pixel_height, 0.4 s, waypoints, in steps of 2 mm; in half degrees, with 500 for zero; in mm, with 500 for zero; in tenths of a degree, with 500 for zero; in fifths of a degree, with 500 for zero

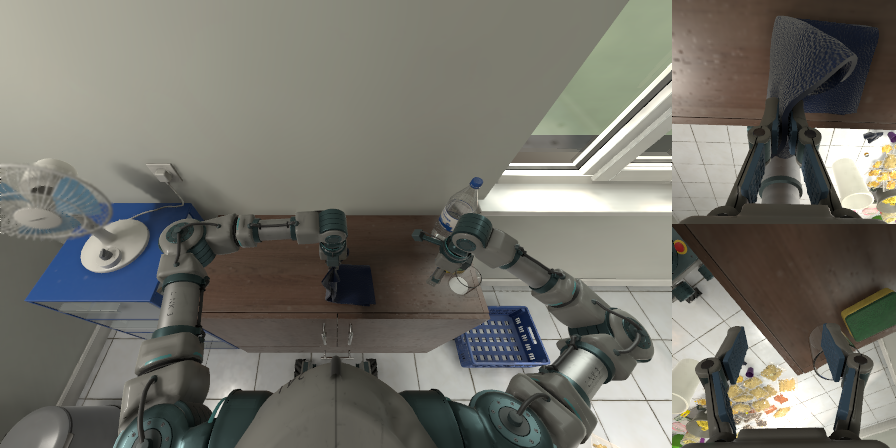R 286 680 308, -2 100 5, 50 -3 86, 68. L -9 712 344, 0 100 4, 100 0 0, 6. Base. Head 0 55. Camera 1657, 0 82 57, 100 0 0

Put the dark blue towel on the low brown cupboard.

R432271486497465498500 L314273438496499500498 E501500
